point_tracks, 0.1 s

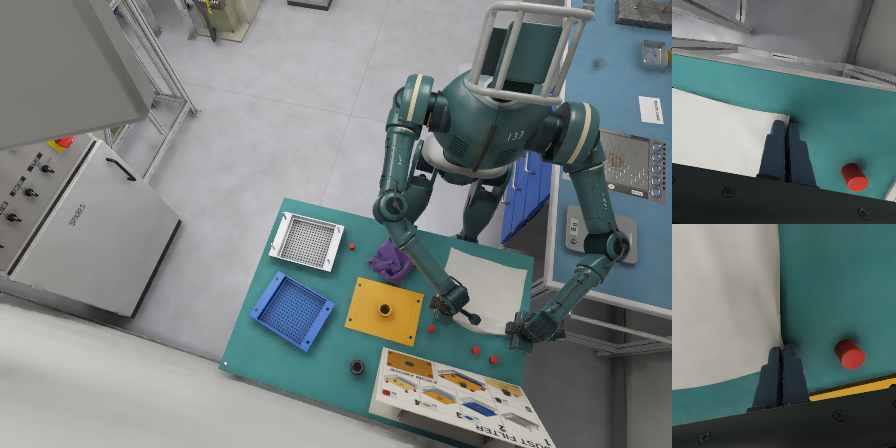R 334 286 1207, 5 40 92, -34 87 -36, 2. L 547 351 1165, 5 40 92, -34 87 -36, 2. Base. Camera 1251, -5 -40 -91
0: (446.4, 303.8, 1.097)
1: (439.0, 307.9, 1.210)
2: (437.4, 314.5, 1.203)
10: (525.9, 330.1, 1.055)
11: (509.3, 338.8, 1.161)
12: (510.5, 331.8, 1.169)
base: (0.000, 0.000, 0.000)

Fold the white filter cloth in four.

0: (450.9, 294.2, 1.071)
1: (442.7, 300.3, 1.184)
2: (441.3, 306.3, 1.177)
10: (532.9, 320.9, 1.030)
11: (515.2, 330.9, 1.135)
12: (516.3, 324.6, 1.142)
